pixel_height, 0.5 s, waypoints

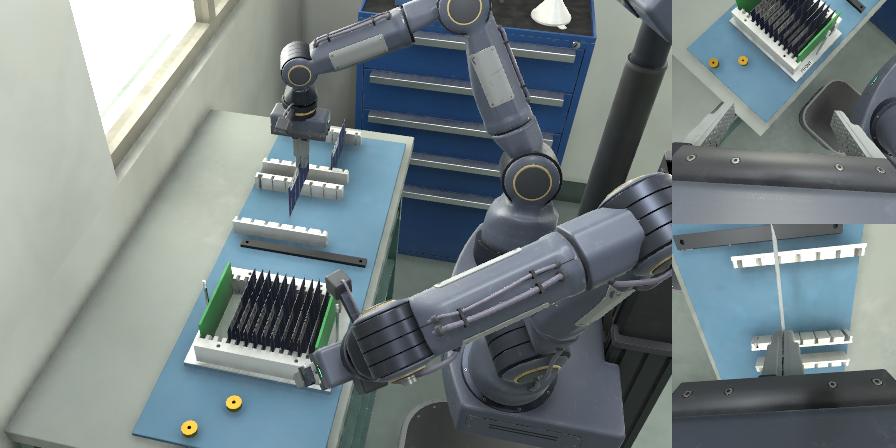R -67 900 1160, -1 100 0, -97 0 22, 0. L 11 786 568, -23 85 48, 90 0 43, 110. Base. Camera 1058, 0 68 73, 100 0 0

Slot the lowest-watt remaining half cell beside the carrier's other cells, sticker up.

R278176197497500500500 L340363272 B500500500
